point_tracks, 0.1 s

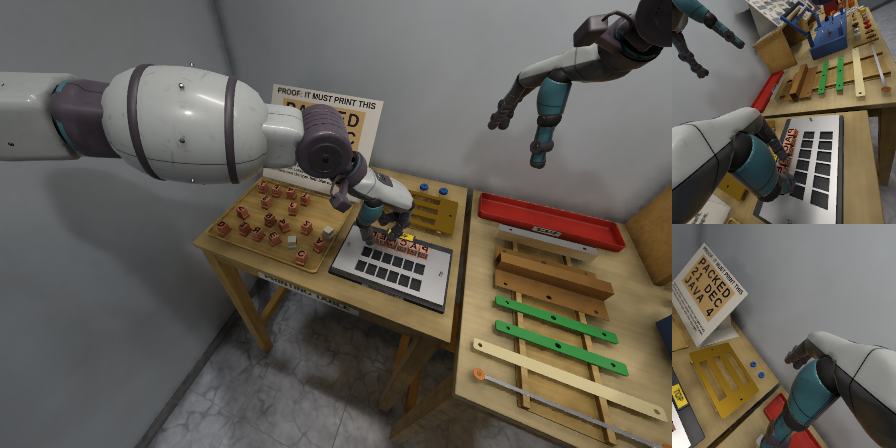R 343 -163 492, 0 70 72, -5 -72 70, 119, tips 21 -14 152, 30 130 154, 6 130 155. L 97 25 552, 0 69 72, -97 19 -18, 13, tips 21 -34 153, 23 -82 155, 8 -54 93. Base. Head -3 46. Camera 497, 0 -70 -72
0: (554.1, 65.2, 0.406)
1: (537.4, 156.7, 0.444)
2: (497.9, 120.7, 0.541)
3: (0.021, -0.014, 0.152)
4: (0.030, 0.130, 0.154)
5: (0.006, 0.130, 0.155)
10: (388.9, 190.4, 0.466)
11: (373.2, 236.2, 0.549)
12: (387.7, 233.2, 0.555)
13: (0.021, -0.034, 0.153)
14: (0.023, -0.082, 0.155)
15: (0.008, -0.054, 0.093)
base: (0.000, 0.000, 0.000)
head: (-0.050, 0.800)

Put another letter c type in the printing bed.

0: (554.2, 65.0, 0.406)
1: (537.5, 156.6, 0.444)
2: (498.0, 120.5, 0.540)
3: (0.021, -0.013, 0.152)
10: (381.1, 190.4, 0.466)
11: (366.2, 235.7, 0.550)
12: (381.7, 234.5, 0.553)
13: (0.021, -0.035, 0.153)
14: (0.023, -0.081, 0.155)
15: (0.008, -0.054, 0.092)
